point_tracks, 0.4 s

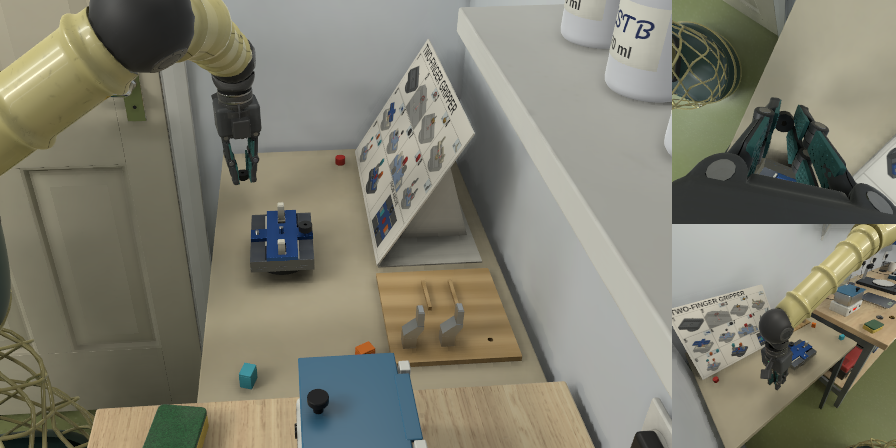R -183 -106 1441, 1 81 58, 96 -17 22, 20. Camera 774, 0 -82 -57
0: (236.0, 113.2, 1.371)
1: (231.2, 170.1, 1.437)
2: (251.5, 167.0, 1.446)

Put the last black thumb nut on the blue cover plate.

0: (235.6, 127.2, 1.280)
1: (236.3, 187.9, 1.343)
2: (244.9, 183.8, 1.355)
